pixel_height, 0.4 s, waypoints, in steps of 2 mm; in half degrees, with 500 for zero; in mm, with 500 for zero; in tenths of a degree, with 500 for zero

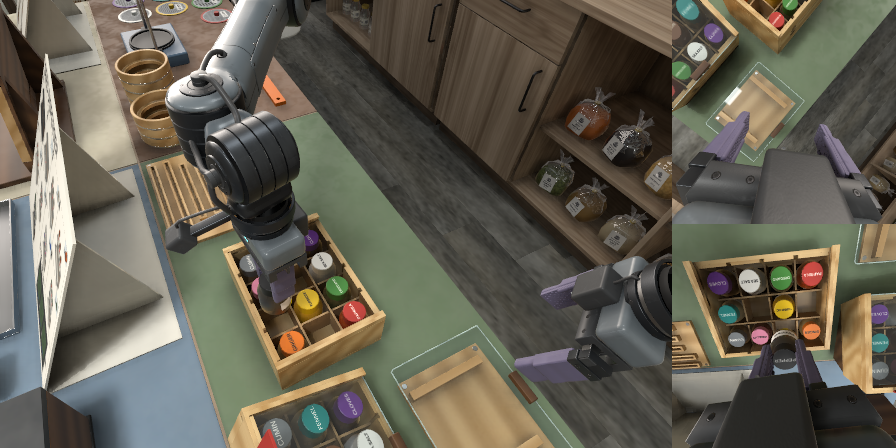R -72 472 298, 0 100 0, 56 0 -83, 33. L 246 447 215, -36 91 23, 54 0 84, 94. Base. Camera 1415, 1 77 64, 100 -1 0

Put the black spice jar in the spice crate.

R272282470500500500497 L545330484 B500500500
